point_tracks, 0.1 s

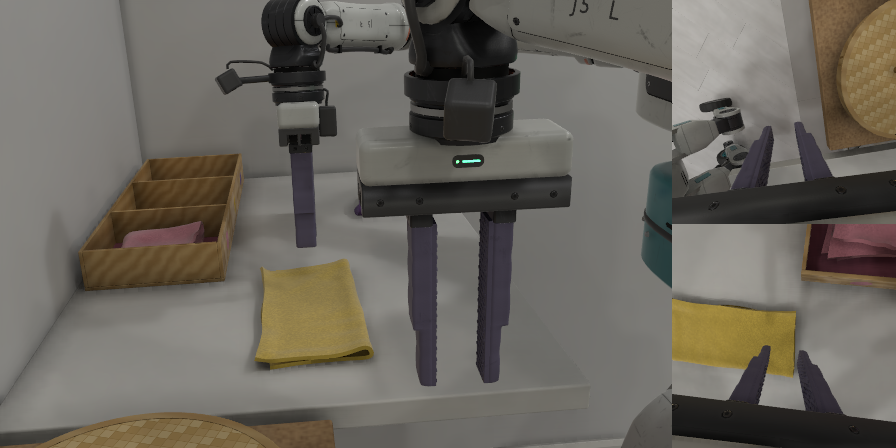R -38 12 896, 5 97 22, -2 -22 98, 40. L 85 97 495, 4 94 34, -100 5 -2, 32. Base. Camera 373, -5 -94 -34
0: (299.8, 137.7, 0.870)
1: (305.0, 237.6, 0.867)
2: (305.8, 226.8, 0.925)
10: (458.5, 198.0, 0.455)
11: (419.4, 362.4, 0.495)
12: (492.5, 358.3, 0.496)
base: (0.000, 0.000, 0.000)

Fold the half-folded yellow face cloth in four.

0: (299.0, 143.6, 0.872)
1: (304.6, 243.2, 0.869)
2: (304.8, 232.2, 0.928)
10: (458.4, 197.9, 0.455)
11: (419.3, 362.3, 0.495)
12: (492.4, 358.2, 0.496)
